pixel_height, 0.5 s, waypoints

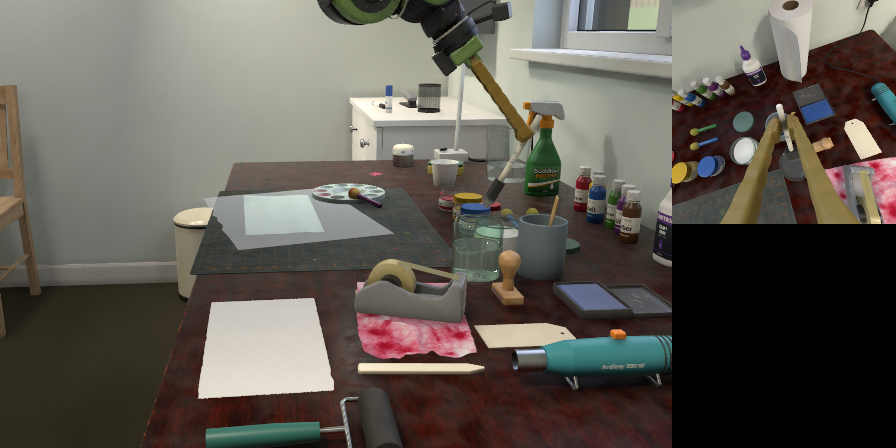R 281 146 1056, 61 79 -5, -7 -1 -100, 7. Camera 386, 0 27 96, 100 0 0

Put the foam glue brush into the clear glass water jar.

R507166182500500500493
